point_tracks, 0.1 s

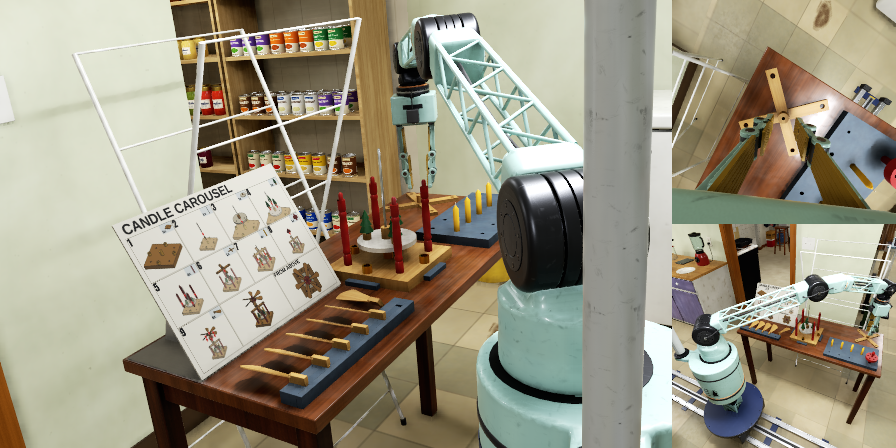R 237 -128 1907, 11 95 29, 97 -4 -23, 42. Base. Camera 579, -11 -94 -31
0: (415.6, 136.0, 1.871)
1: (408.0, 178.6, 1.913)
2: (429.8, 177.3, 1.900)
base: (0.000, 0.000, 0.000)

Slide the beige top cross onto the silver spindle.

0: (415.7, 138.7, 1.875)
1: (408.0, 180.9, 1.919)
2: (429.8, 179.7, 1.905)
